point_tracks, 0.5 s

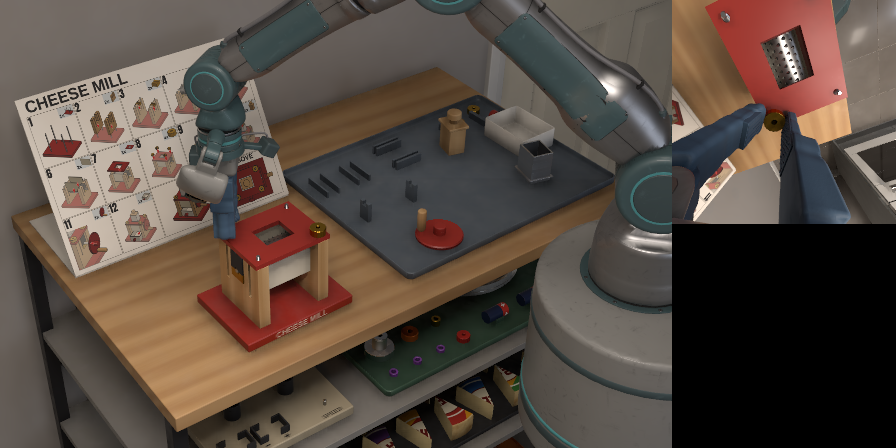R -168 8 1697, 0 86 52, -3 52 -85, 25. Base. Camera 1165, 1 -81 -59
0: (220.1, 157.9, 1.635)
1: (225.6, 220.4, 1.716)
2: (222.3, 235.7, 1.678)
base: (0.000, 0.000, 0.000)

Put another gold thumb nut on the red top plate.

0: (220.1, 157.6, 1.637)
1: (224.2, 224.3, 1.707)
2: (217.8, 230.4, 1.692)
